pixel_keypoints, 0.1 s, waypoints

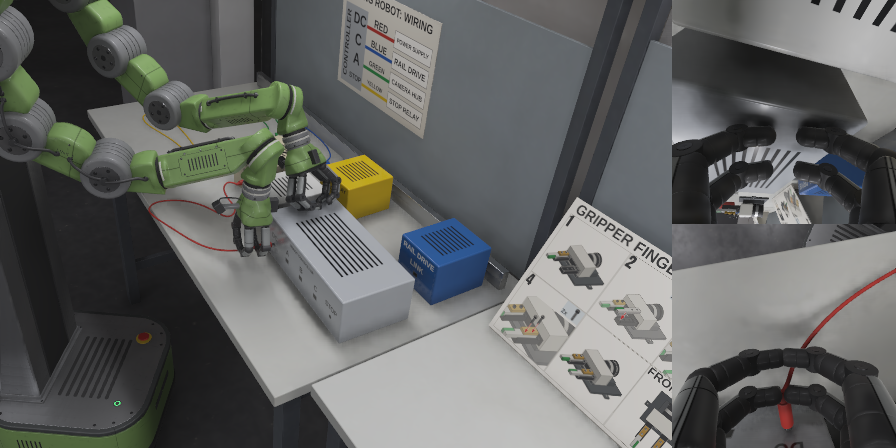R -196 61 1430, -18 83 53, -41 -55 73, 0, tips 18 -5 131, 18 4 131, -18 7 130, -18 -10 129. L -35 -35 1455, 32 93 20, 70 -38 60, 15, tips 18 17 127, 18 -14 126, -18 -17 130, -18 17 130. Base. Camera 1726, 7 -82 -57

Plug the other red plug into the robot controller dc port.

R420473503415546501412536505t500516487i500474479m500477482r500522485 L464411508488480510475490507t500501503i500497504m500501500r500500500 B500500500
